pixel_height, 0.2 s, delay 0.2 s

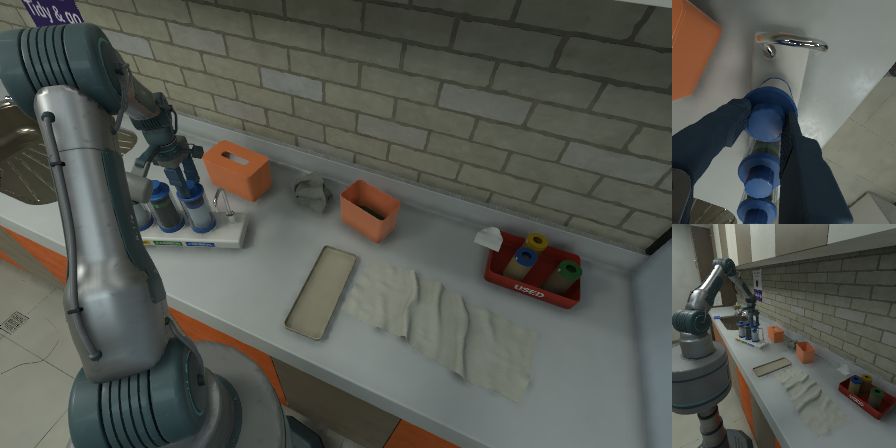R -409 694 705, 1 100 -1, -18 -1 -98, 40. Base. Camera 901, 1 76 65, 100 -1 0

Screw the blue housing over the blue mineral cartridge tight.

R181190207501555500491 B500500500
